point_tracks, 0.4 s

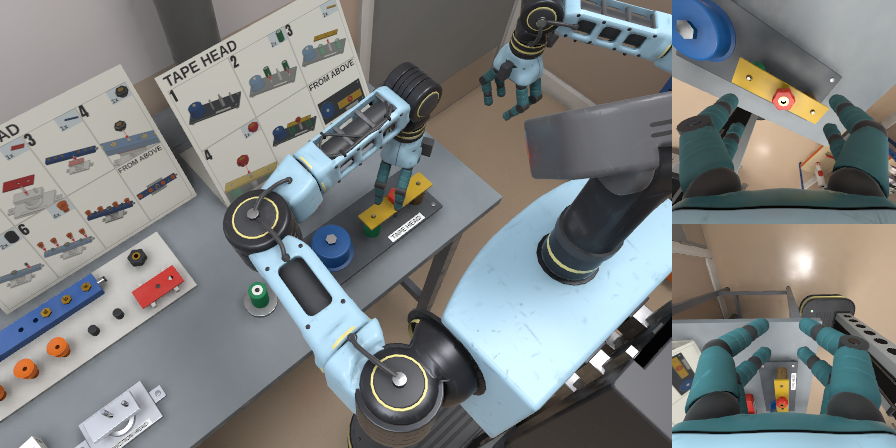R 332 -240 1046, 0 51 86, 64 67 -39, 30, tips 19 -23 131, 19 23 131, -19 23 131, -19 -23 131. L 115 -86 983, 0 50 87, 36 -81 47, 94, tips 19 55 131, 19 -56 131, -19 -56 131, -19 56 131. Base. Camera 1816, 0 -50 -87
0: (522.4, 53.6, 0.942)
1: (494.3, 93.9, 1.055)
2: (513.6, 108.6, 1.036)
3: (0.019, -0.023, 0.131)
4: (0.019, 0.023, 0.131)
5: (-0.019, 0.023, 0.131)
6: (-0.019, -0.023, 0.131)
10: (403.9, 134.4, 0.879)
11: (406.0, 153.2, 1.010)
12: (387.3, 200.7, 0.956)
13: (0.019, 0.055, 0.131)
14: (0.019, -0.056, 0.131)
15: (-0.019, -0.056, 0.131)
16: (-0.019, 0.056, 0.131)
base: (0.000, 0.000, 0.000)

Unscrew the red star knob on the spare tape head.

10: (402.5, 154.8, 0.923)
11: (402.5, 175.9, 1.047)
12: (389.2, 210.2, 1.007)
13: (0.019, 0.038, 0.131)
14: (0.019, -0.039, 0.131)
15: (-0.019, -0.039, 0.131)
16: (-0.019, 0.039, 0.131)
